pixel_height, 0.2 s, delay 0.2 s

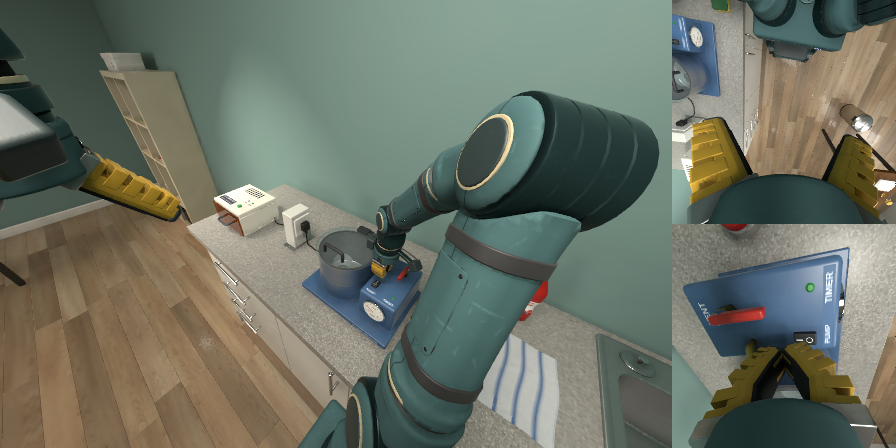R 137 496 447, 0 99 11, -65 9 -75, 0. L -212 130 142, 0 100 0, -65 0 -76, 87. Camera 675, 0 60 80, 100 0 0

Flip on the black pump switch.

R384255236498500500540 L088247545500500500501
